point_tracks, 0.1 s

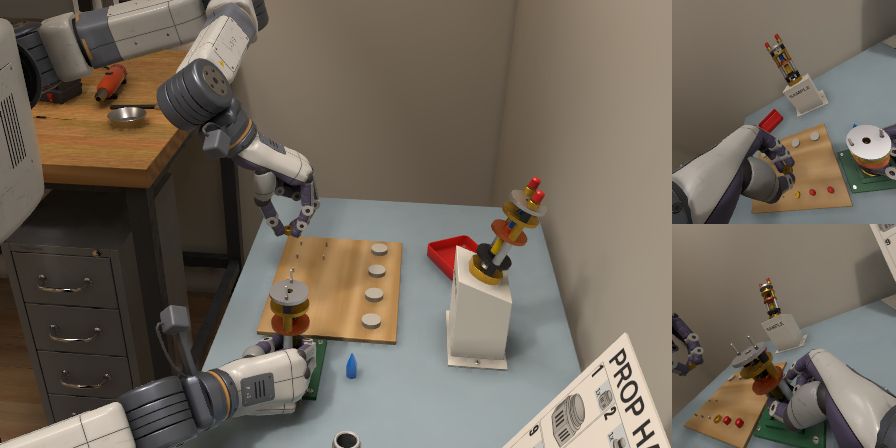R -60 160 949, 15 -15 98, 99 -4 -16, 7, tips 22 31 124, 17 63 125, 6 43 72, -10 40 64, -21 39 58. L -67 3 1005, 2 87 50, -98 12 -16, 6, tips 15 -36 124, 24 -57 125, 6 -57 125, -10 -43 56, -22 -42 50. Base. Camera 1475, 1 -87 -50
0: (266.9, 377.4, 0.832)
1: (279.0, 344.8, 0.951)
2: (299.3, 344.5, 0.947)
3: (0.022, 0.031, 0.124)
4: (0.017, 0.063, 0.125)
5: (0.006, 0.043, 0.072)
6: (-0.010, 0.040, 0.064)
7: (-0.021, 0.039, 0.058)
10: (281.7, 145.7, 0.945)
11: (277.3, 226.2, 1.002)
12: (295.8, 224.1, 1.007)
13: (0.015, -0.036, 0.124)
14: (0.024, -0.057, 0.125)
15: (0.006, -0.057, 0.125)
16: (-0.010, -0.043, 0.056)
17: (-0.022, -0.042, 0.050)
base: (0.000, 0.000, 0.000)

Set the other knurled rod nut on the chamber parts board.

0: (268.0, 384.1, 0.838)
1: (278.6, 352.4, 0.958)
2: (299.6, 352.3, 0.954)
3: (0.015, 0.030, 0.124)
4: (0.015, 0.063, 0.125)
10: (285.4, 151.3, 1.002)
11: (282.4, 226.4, 1.062)
12: (296.1, 225.9, 1.063)
13: (0.015, -0.046, 0.121)
14: (0.022, -0.052, 0.123)
15: (0.006, -0.052, 0.122)
17: (-0.021, -0.041, 0.051)
